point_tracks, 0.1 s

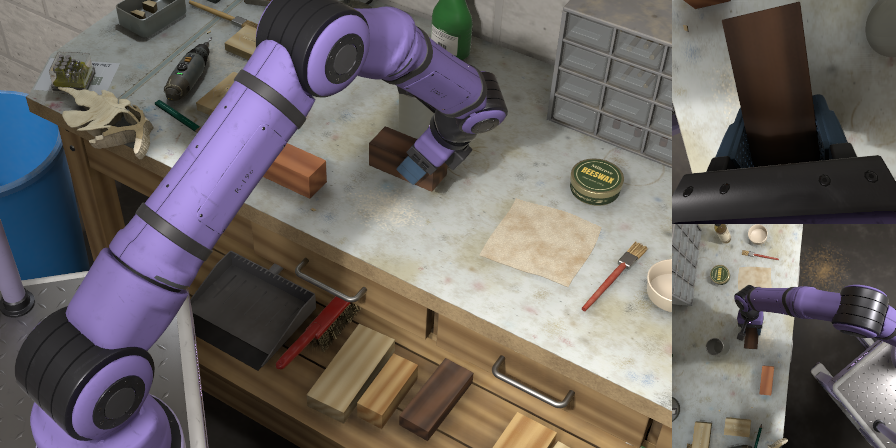R 134 -101 1771, -40 42 82, 55 -60 58, 50. Camera 1270, -2 -70 -71
0: (453.9, 124.3, 1.673)
1: (406.8, 173.2, 1.751)
2: (428.7, 148.8, 1.791)

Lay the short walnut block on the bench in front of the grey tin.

0: (443.0, 117.3, 1.698)
1: (398.9, 163.7, 1.780)
2: (417.9, 143.1, 1.814)
